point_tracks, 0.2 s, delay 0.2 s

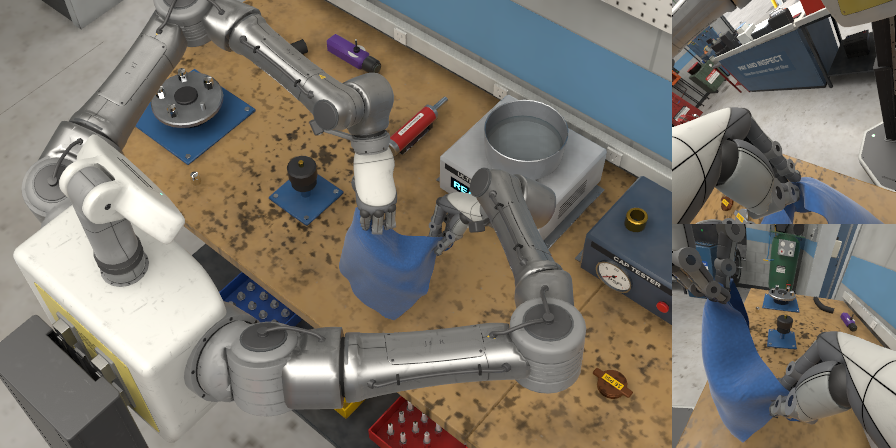R 188 39 1802, -30 71 63, -48 -69 54, 0, tips 17 45 136, 26 58 137, 6 56 136, -11 51 132. L 61 0 1717, 7 56 83, -14 -81 56, 0, tips 16 -35 134, 25 -49 134, 8 -52 136, -11 -52 132. Camera 2597, -7 -59 -80
0: (462.6, 196.4, 1.727)
1: (440.4, 248.0, 1.797)
2: (434.5, 240.4, 1.808)
3: (0.017, 0.045, 0.136)
4: (0.026, 0.058, 0.137)
5: (0.006, 0.056, 0.136)
6: (-0.011, 0.051, 0.132)
10: (366.9, 182.4, 1.618)
11: (369.1, 218.4, 1.722)
12: (370.9, 227.7, 1.711)
13: (0.016, -0.035, 0.134)
14: (0.025, -0.049, 0.134)
15: (0.008, -0.052, 0.136)
16: (-0.011, -0.052, 0.132)

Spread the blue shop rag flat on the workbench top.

0: (476.9, 190.0, 1.711)
1: (459.0, 242.1, 1.785)
2: (452.5, 234.6, 1.796)
3: (0.020, 0.067, 0.127)
4: (0.023, 0.044, 0.132)
5: (0.006, 0.049, 0.132)
10: (379.6, 187.9, 1.613)
11: (379.8, 225.5, 1.716)
12: (384.9, 233.8, 1.705)
13: (0.018, -0.058, 0.126)
14: (0.022, -0.040, 0.130)
15: (0.006, -0.045, 0.132)
